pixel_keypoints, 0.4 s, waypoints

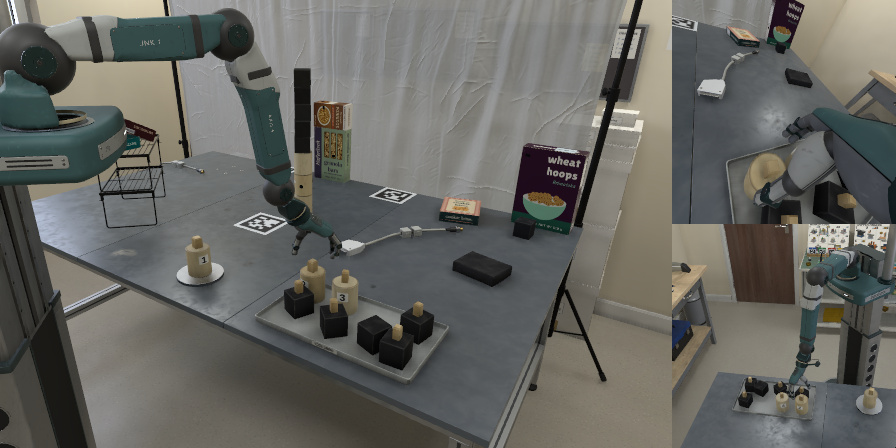R -59 74 1310, -16 77 62, 98 4 20, 86, tips 15 -4 124, 21 98 125, 4 97 125. Base. Camera 730, 1 -92 -39

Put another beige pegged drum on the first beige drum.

R483494502460544503494545502t500505500i500496500m500495500 B500500500
